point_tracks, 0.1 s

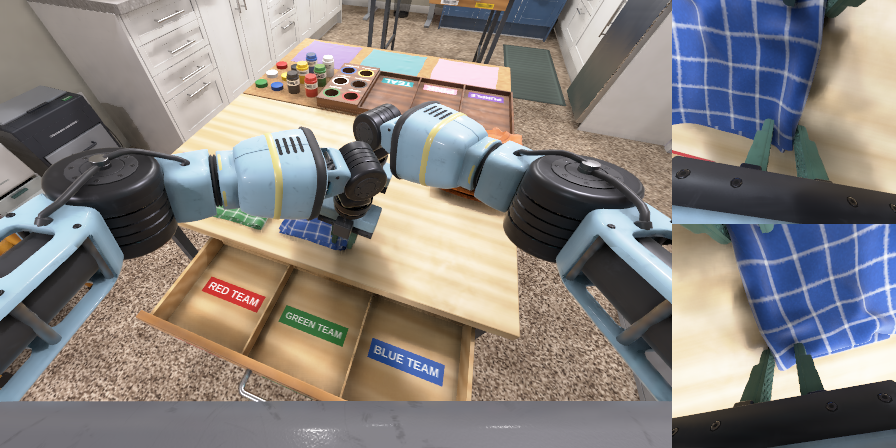R 55 -59 669, -11 57 81, -93 -35 12, 25. L 16 35 597, -10 57 82, 93 35 -13, 25. Base. Head 0 53. Camera 1271, 0 -61 -80
0: (367.2, 162.6, 0.571)
1: (365.8, 202.1, 0.666)
2: (348.8, 196.0, 0.671)
10: (350.0, 205.1, 0.499)
11: (351.6, 242.5, 0.594)
12: (332.6, 235.3, 0.600)
base: (0.000, 0.000, 0.000)
head: (0.000, 0.921)

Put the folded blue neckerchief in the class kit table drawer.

0: (366.3, 163.6, 0.574)
1: (362.6, 202.1, 0.670)
2: (348.0, 196.5, 0.674)
10: (347.4, 205.5, 0.504)
11: (346.7, 241.7, 0.601)
12: (330.4, 235.2, 0.605)
